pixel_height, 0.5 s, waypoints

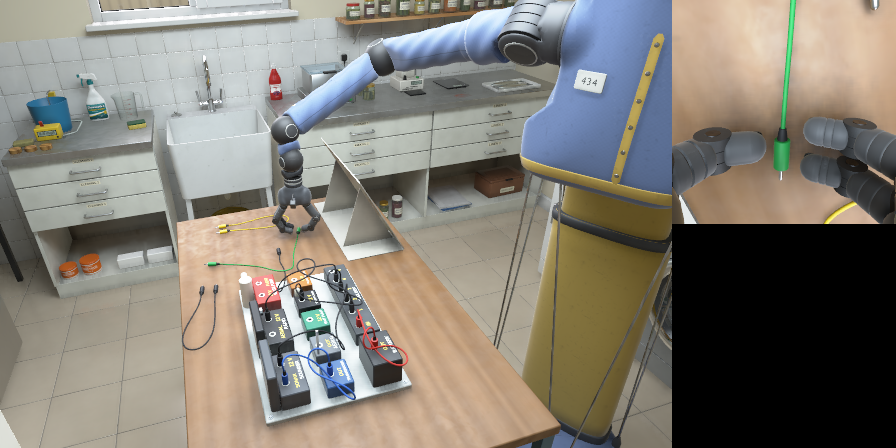R -162 856 1461, 0 100 0, -100 0 4, 26, tips 0 -25 159, 15 23 160, -15 24 160. Base. Camera 871, -2 50 87, 100 3 0

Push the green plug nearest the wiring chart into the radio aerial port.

R297233000499500500499t500503500i500497500m500497500 B500500500
